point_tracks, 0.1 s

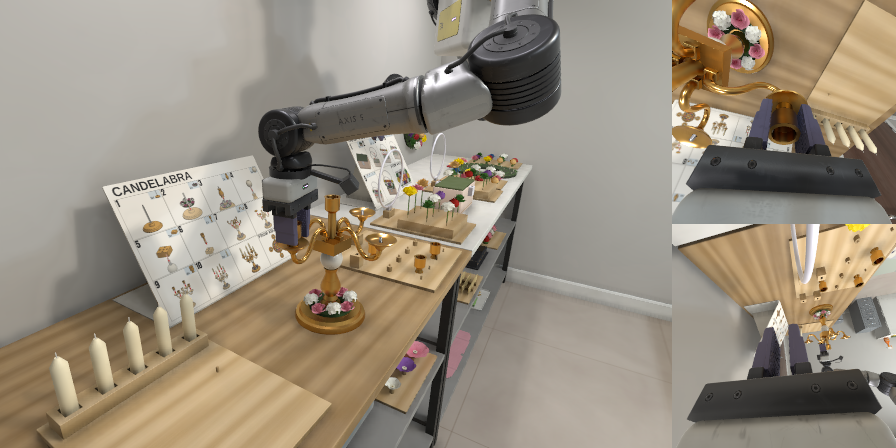R 134 -290 1303, -31 93 -18, 85 19 -48, 15. L -75 15 694, -1 93 36, -42 33 -85, 30. Base. Camera 473, 2 -94 -34
0: (386.8, 101.4, 1.324)
1: (371.3, 133.3, 1.311)
2: (381.0, 134.2, 1.295)
10: (289.3, 163.4, 0.650)
11: (284.2, 236.9, 0.672)
12: (298.9, 226.9, 0.715)
base: (0.000, 0.000, 0.000)

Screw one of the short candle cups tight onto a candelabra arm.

0: (386.9, 101.4, 1.325)
1: (371.4, 133.3, 1.312)
2: (381.0, 134.3, 1.295)
10: (289.0, 163.0, 0.651)
11: (281.5, 234.9, 0.680)
12: (301.9, 228.0, 0.709)
